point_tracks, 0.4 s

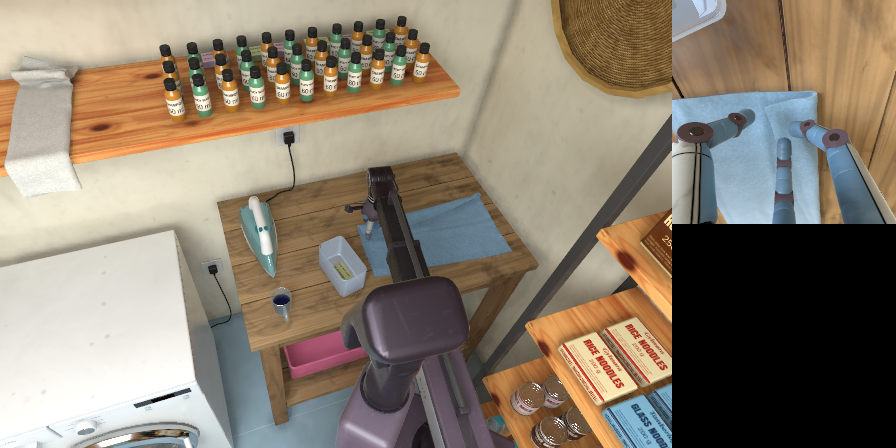R 125 9 1551, -3 59 80, 33 -75 57, 32, tips 0 -45 147, 12 7 146, -12 7 146. Camera 1250, 4 -64 -77
0: (374.8, 203.5, 1.454)
1: (369.3, 231.3, 1.536)
2: (373.6, 219.8, 1.566)
3: (0.000, -0.045, 0.147)
4: (0.012, 0.007, 0.146)
5: (-0.012, 0.007, 0.146)

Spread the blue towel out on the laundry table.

0: (373.8, 209.4, 1.477)
1: (368.4, 236.5, 1.558)
2: (372.6, 225.1, 1.588)
